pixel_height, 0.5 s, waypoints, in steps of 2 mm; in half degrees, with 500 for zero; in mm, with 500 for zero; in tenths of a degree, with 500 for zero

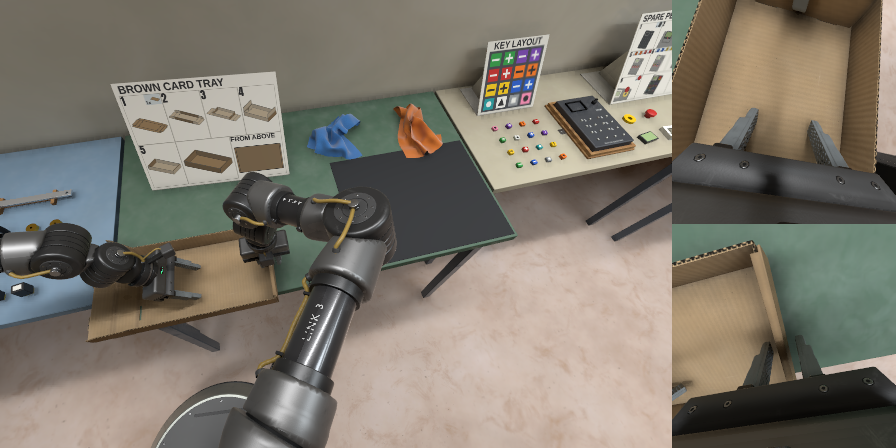R -140 790 318, 0 100 0, 97 0 24, 32. L -330 802 263, 54 83 12, 22 0 -98, 70. Base. Camera 1606, 4 88 48, 100 -4 0

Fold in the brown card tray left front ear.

R248255436500500500541 L159289432494498522430 B500500500
